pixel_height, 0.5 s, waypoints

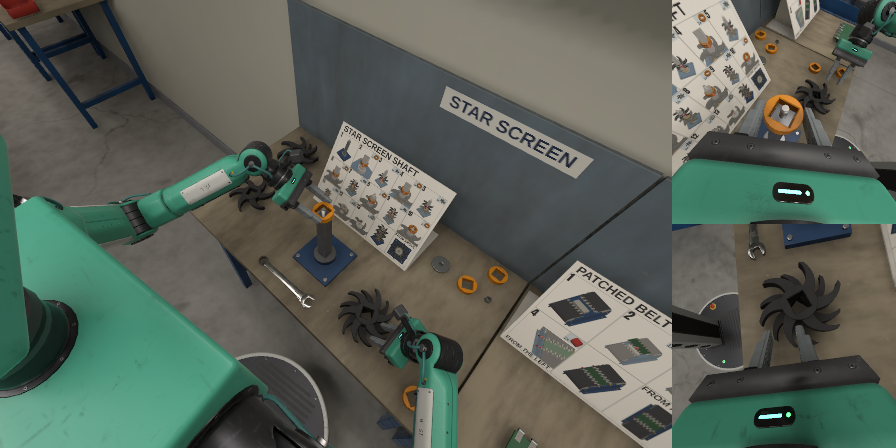R 128 865 230, -45 80 40, 66 -1 75, 34. L -27 696 503, 76 58 -31, -38 0 -93, 56. Base. Camera 956, 1 83 55, 100 -2 0

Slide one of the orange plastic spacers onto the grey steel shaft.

R379333091 L322239105500500500484 B500500500
